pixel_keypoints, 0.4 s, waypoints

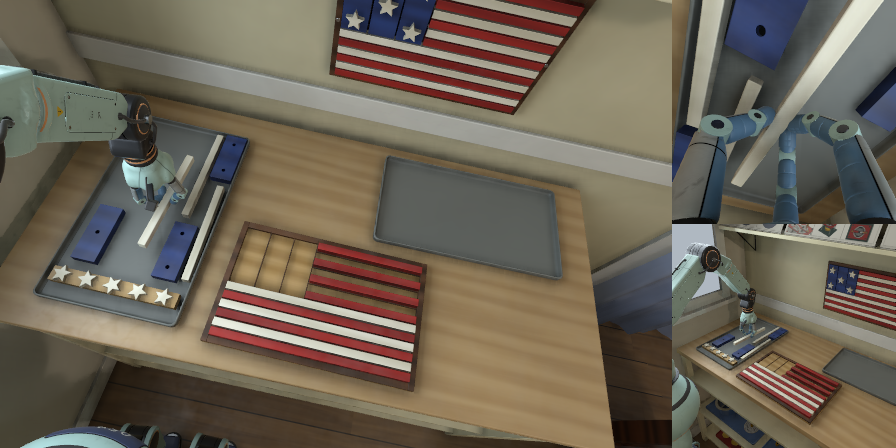R -373 -59 841, -11 45 89, -97 -26 1, 10, tips 0 -18 147, 6 9 143, -7 8 143. Base. Camera 1647, 10 -46 -88

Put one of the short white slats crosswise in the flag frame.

R324410469345463472336458473t500514493i496490496m503491496 B500500500
